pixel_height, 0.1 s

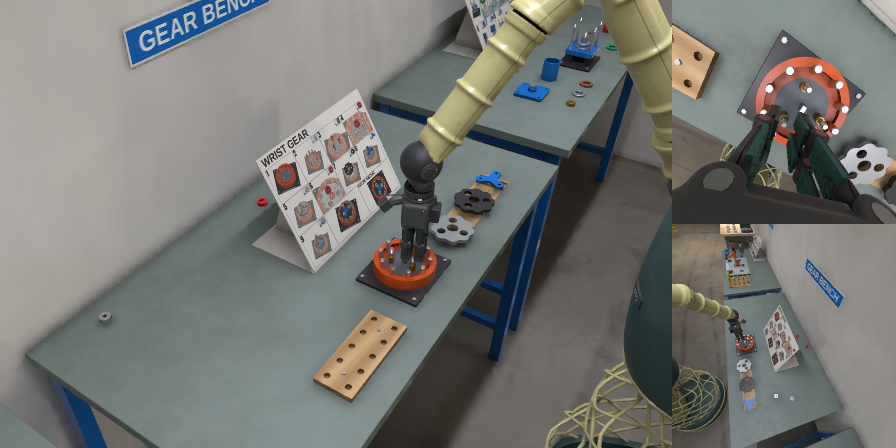R 168 923 1072, 0 100 0, 30 0 96, 20. Base. Camera 1019, 0 62 78, 100 1 0

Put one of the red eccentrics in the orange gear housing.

R414240121 B500500500
